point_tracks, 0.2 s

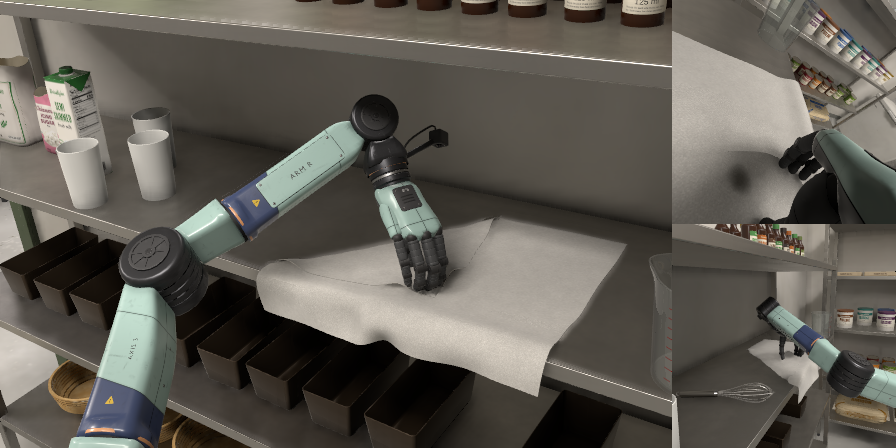R 132 70 1194, 8 89 45, 41 38 -83, 58, tips 16 8 124, 21 81 125, 4 82 125, -12 81 122, -27 80 109. Camera 640, -8 -88 -46
0: (418.5, 198.3, 1.140)
1: (408.9, 258.3, 1.226)
2: (434.4, 280.4, 1.162)
3: (0.016, 0.008, 0.124)
4: (0.021, 0.081, 0.125)
5: (0.004, 0.082, 0.125)
6: (-0.012, 0.081, 0.122)
7: (-0.027, 0.080, 0.109)

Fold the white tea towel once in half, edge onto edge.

0: (417.5, 199.5, 1.145)
1: (408.5, 260.1, 1.230)
2: (432.9, 281.0, 1.167)
3: (0.015, 0.007, 0.124)
4: (0.021, 0.076, 0.125)
5: (0.004, 0.077, 0.125)
6: (-0.012, 0.076, 0.122)
7: (-0.027, 0.075, 0.109)
